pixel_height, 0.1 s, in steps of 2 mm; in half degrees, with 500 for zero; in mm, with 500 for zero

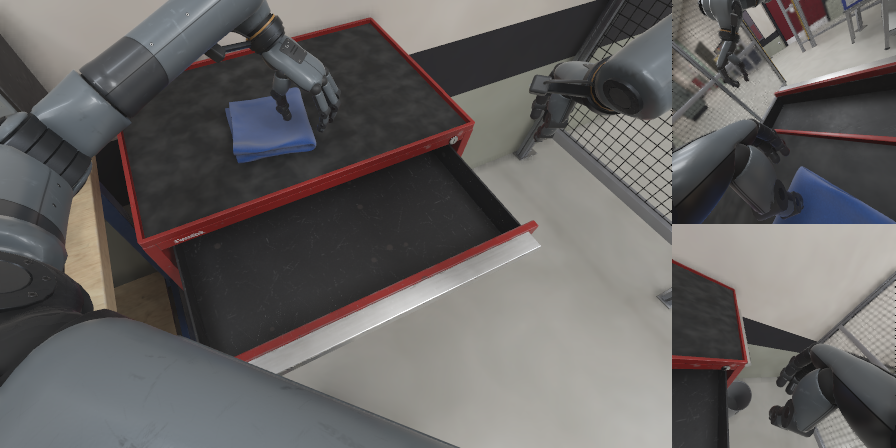R 325 382 430, 4 99 13, 28 -13 95, 26, tips 17 25 123, 25 68 125, 6 68 125, -14 68 121. L -58 444 515, 0 100 0, -96 0 29, 52, tips 17 -12 123, 27 -81 125, 6 -81 125, -16 -81 121. Camera 1473, 0 84 53, 100 0 0

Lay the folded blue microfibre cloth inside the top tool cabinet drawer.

R542122546500500500501i500500500m500500500r500500499 L306123506500500500501t500500500i500500500m500500500r500500500
